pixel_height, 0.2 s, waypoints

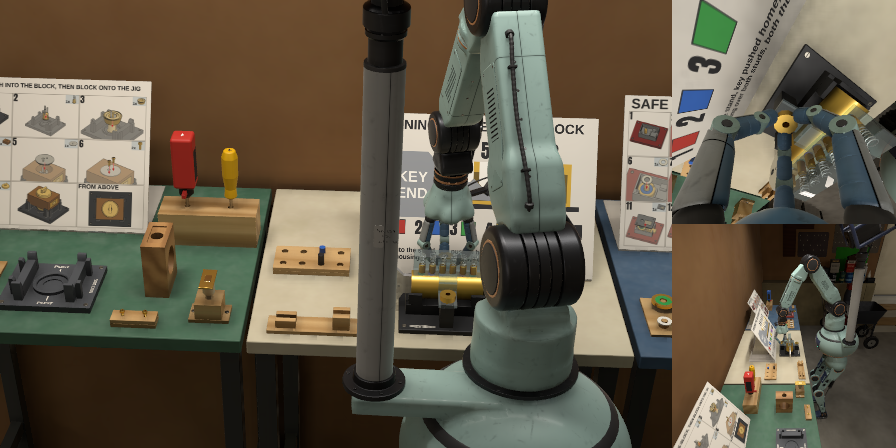R 206 1083 1645, 0 100 0, 0 0 -100, 21, tips 0 -16 145, 17 10 145, -16 10 145. Base. Camera 1163, 0 53 85, 100 -1 0

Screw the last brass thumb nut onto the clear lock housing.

R444255078500502500485t501512494i481490490m516492491 B500500500
